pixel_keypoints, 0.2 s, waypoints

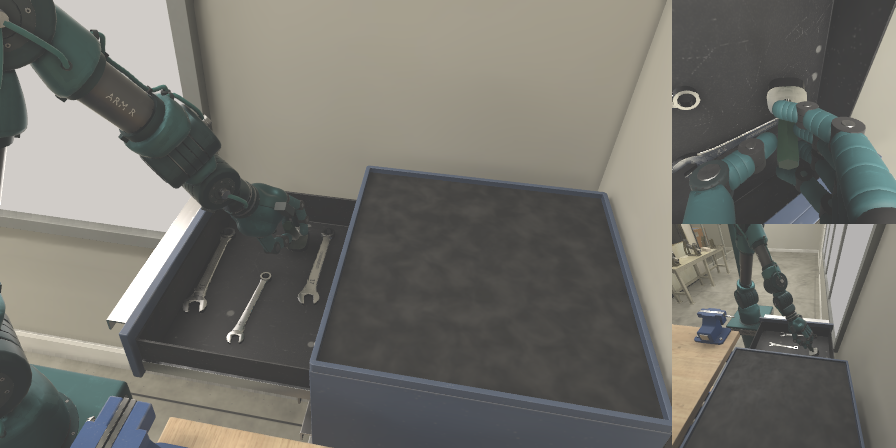R -91 10 1047, 40 32 86, 17 -95 27, 14, tips 0 -16 143, 35 -1 141, 12 16 148, -12 17 148, -35 -1 141. Camera 746, 1 -78 -63

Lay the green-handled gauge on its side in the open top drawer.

R416485481442557468449512486t500482501i500523504m500513498r500512498l500523504
